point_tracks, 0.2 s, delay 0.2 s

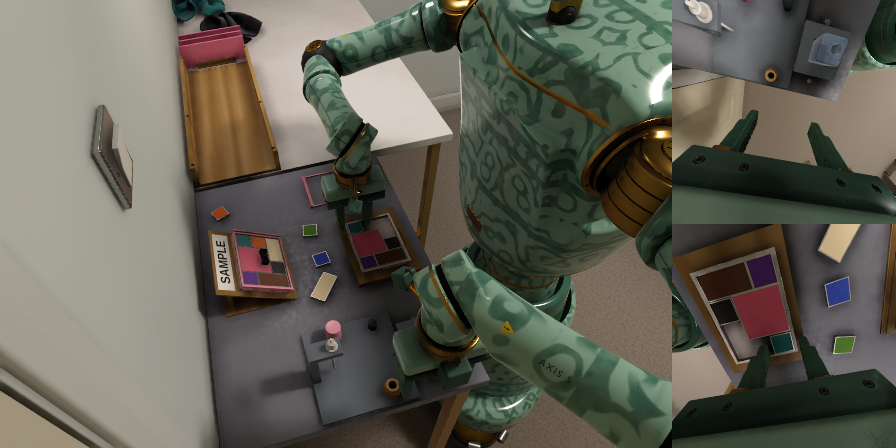R 37 -6 936, 5 65 76, -97 22 -12, 41. L 131 208 625, 5 65 76, 96 -23 14, 70. Base. Camera 746, -5 -65 -76
0: (351.8, 177.0, 0.845)
1: (367.6, 216.9, 0.940)
2: (338.5, 223.4, 0.933)
10: (444.0, 335.4, 0.534)
11: (463.1, 368.2, 0.631)
12: (400.6, 386.5, 0.619)
base: (0.000, 0.000, 0.000)

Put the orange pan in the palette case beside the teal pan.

0: (317.4, 161.7, 0.834)
1: (337.3, 206.5, 0.923)
2: (306.7, 207.3, 0.926)
10: (444.0, 335.3, 0.534)
11: (463.2, 368.2, 0.631)
12: (400.6, 386.4, 0.618)
